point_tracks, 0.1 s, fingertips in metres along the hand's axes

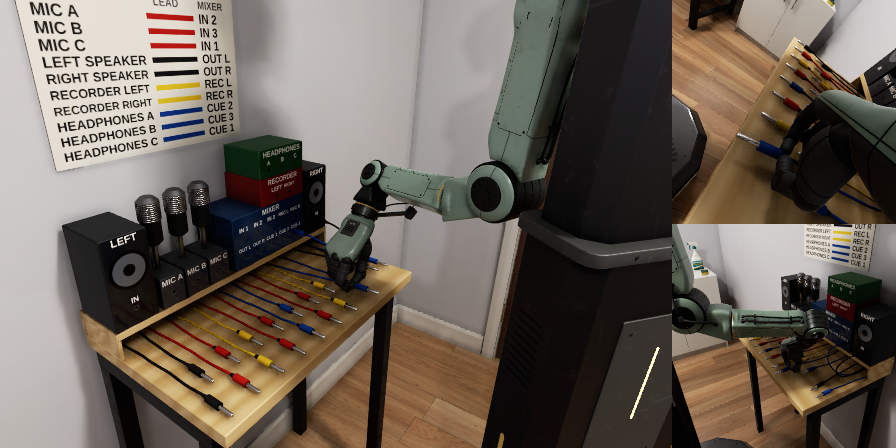R 35 147 996, -1 91 40, -64 31 -70, 0, tips 22 46 128, 26 65 130, 8 53 76, -14 50 68. Base. Camera 539, 2 -92 -39
0: (351.1, 239.8, 0.948)
1: (352.7, 284.6, 1.003)
2: (347.4, 288.1, 0.989)
3 thumb: (0.022, 0.046, 0.128)
4 index: (0.026, 0.065, 0.130)
5 middle: (0.008, 0.053, 0.076)
6 ring: (-0.014, 0.050, 0.068)
base: (0.000, 0.000, 0.000)

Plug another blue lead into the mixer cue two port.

0: (354.3, 235.1, 0.929)
1: (358.5, 280.8, 0.985)
2: (351.8, 283.9, 0.974)
3 thumb: (0.023, 0.054, 0.124)
4 index: (0.027, 0.056, 0.125)
5 middle: (0.008, 0.054, 0.076)
6 ring: (-0.014, 0.051, 0.068)
base: (0.000, 0.000, 0.001)
